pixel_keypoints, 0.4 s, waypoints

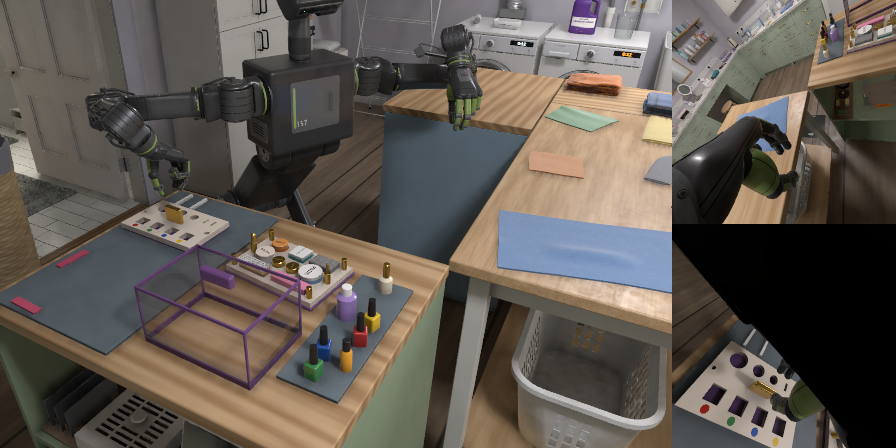R -394 -86 1296, -1 87 50, 52 -42 74, 30, tips 15 25 124, 23 70 125, 6 70 125, -10 40 66, -21 39 59. L 320 -272 1459, 0 87 49, -18 -49 86, 32, tips 15 -23 124, 24 -70 125, 7 -70 125, -10 -41 66, -21 -39 60. Base. Camera 698, 1 -87 -50

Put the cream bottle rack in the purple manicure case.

R327389510326465511342452510t499499501i500499500m500499501r499500500l500500501 L623281500613342503622353498t500500500i500501500m500501500r500500500l500500500
